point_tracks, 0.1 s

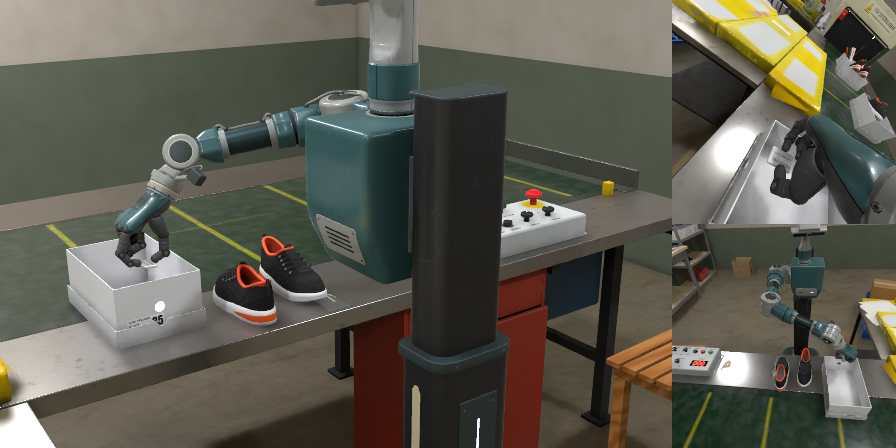R -359 78 1588, 5 96 26, -83 19 -53, 12, tips 17 25 109, 20 61 109, 6 45 63, -10 43 56, -22 42 51. Camera 696, -1 -95 -31
0: (135.9, 202.6, 1.556)
1: (151.2, 262.9, 1.597)
2: (134.9, 266.6, 1.580)
3: (0.017, 0.025, 0.109)
4: (0.020, 0.061, 0.109)
5: (0.006, 0.045, 0.063)
6: (-0.010, 0.043, 0.056)
7: (-0.022, 0.042, 0.051)

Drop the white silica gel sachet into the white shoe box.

0: (133.6, 205.3, 1.555)
1: (145.6, 266.3, 1.592)
2: (135.2, 268.6, 1.581)
3: (0.015, 0.032, 0.104)
4: (0.021, 0.047, 0.102)
6: (-0.010, 0.044, 0.055)
7: (-0.021, 0.042, 0.051)
